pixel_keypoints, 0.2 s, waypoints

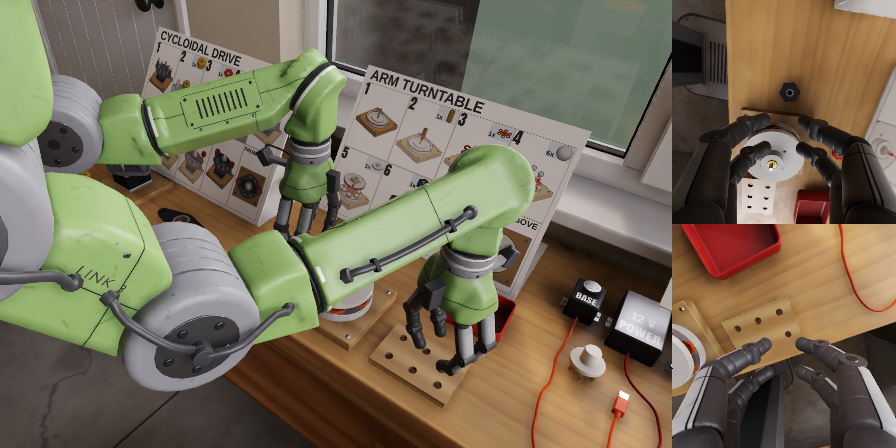R 138 159 643, -4 78 62, 55 54 -64, 26, tips 19 -21 147, 18 21 147, -18 21 146, -18 -21 147. L -45 19 797, -5 79 62, 50 -51 69, 29, tips 18 22 146, 18 -22 147, -18 -23 147, -18 23 146. Base. Camera 1389, 4 -79 -62

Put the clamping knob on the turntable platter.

R622582500t500500500i500500500m500500499r500500500 L463415519471495520454521515t500500500i500499500m500500500r500501500
